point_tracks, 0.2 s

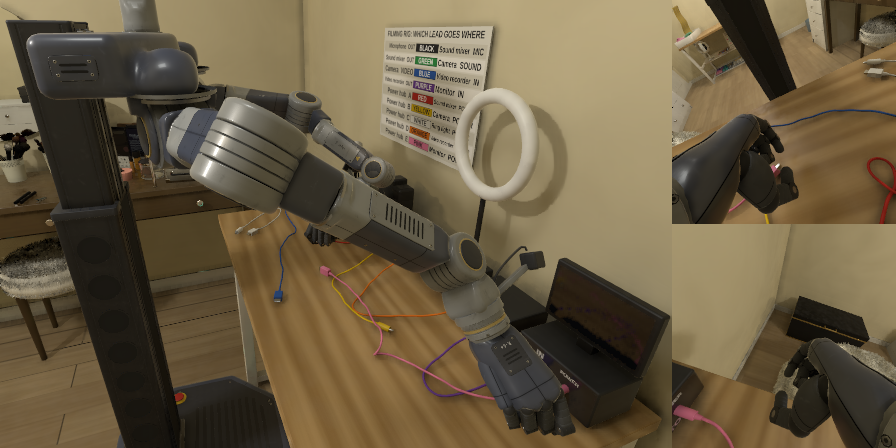R 273 256 552, 35 79 50, 30 41 -86, 11, tips 17 29 106, 17 65 108, 6 43 74, -10 40 66, -22 39 59. L -30 49 1072, -11 78 62, 91 -18 38, 11, tips 17 -29 107, 17 -66 108, 6 -44 74, -10 -40 66, -21 -39 59. Base. Camera 567, 0 -91 -43
0: (526.8, 356.3, 0.492)
1: (529.0, 403.4, 0.565)
2: (545.4, 421.8, 0.539)
3: (0.017, 0.029, 0.106)
4: (0.017, 0.065, 0.108)
5: (0.006, 0.043, 0.074)
6: (-0.010, 0.040, 0.066)
7: (-0.022, 0.039, 0.059)
10: (328.1, 204.8, 0.998)
11: (329.1, 240.7, 1.078)
12: (318.2, 243.0, 1.066)
13: (0.017, -0.029, 0.107)
14: (0.017, -0.066, 0.108)
15: (0.006, -0.044, 0.074)
16: (-0.010, -0.040, 0.066)
17: (-0.021, -0.039, 0.059)
base: (0.000, 0.000, 0.000)

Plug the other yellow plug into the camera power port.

0: (526.8, 356.3, 0.492)
1: (529.0, 403.5, 0.565)
2: (545.4, 421.9, 0.539)
3: (0.018, 0.028, 0.106)
4: (0.017, 0.065, 0.107)
5: (0.007, 0.044, 0.074)
7: (-0.021, 0.039, 0.059)
10: (329.6, 207.6, 0.992)
11: (329.4, 243.6, 1.072)
12: (318.9, 246.3, 1.058)
13: (0.017, -0.028, 0.107)
15: (0.006, -0.044, 0.075)
16: (-0.010, -0.040, 0.065)
